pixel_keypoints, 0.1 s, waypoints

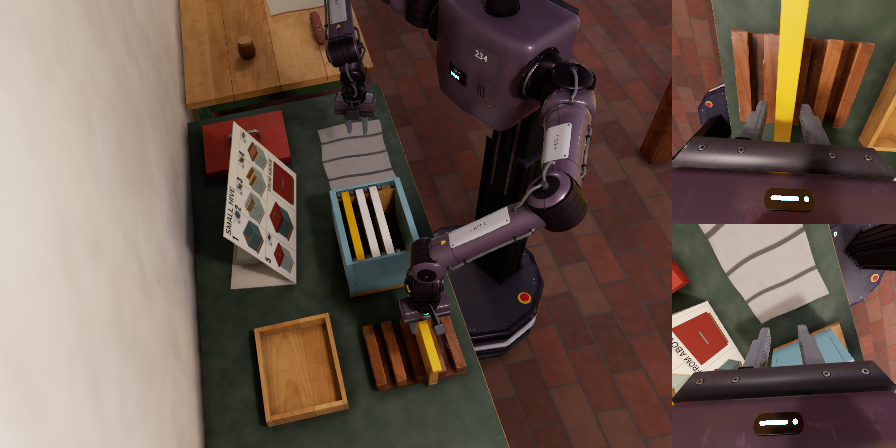R 62 -278 1798, 10 59 80, 98 10 -19, 35. L 216 250 1512, 9 60 80, -98 20 -3, 42. Base. Camera 1519, -9 -59 -80

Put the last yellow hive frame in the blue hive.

R517311500511356500529358500 L587614500582651500590650499 B500500500
